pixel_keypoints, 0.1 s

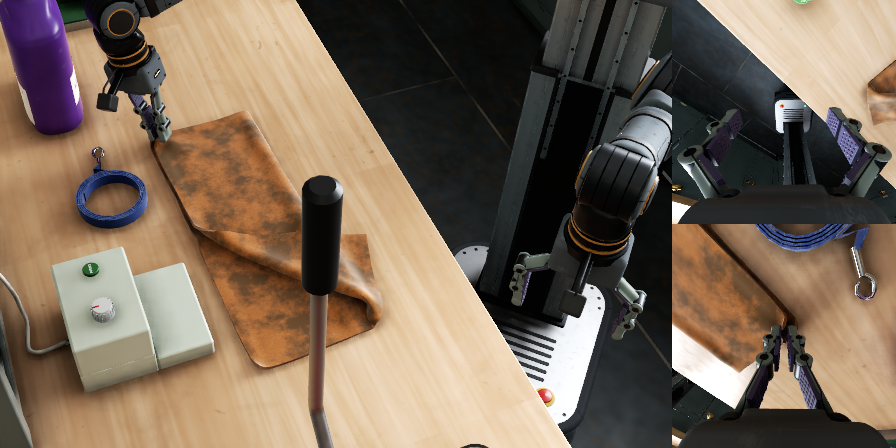R -291 -155 1537, 16 68 72, -93 -15 35, 7. L 273 108 1110, -3 66 75, -92 -31 23, 106. Camera 1103, 3 -66 -75

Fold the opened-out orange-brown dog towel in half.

R295268500334359496299352505 L752539500
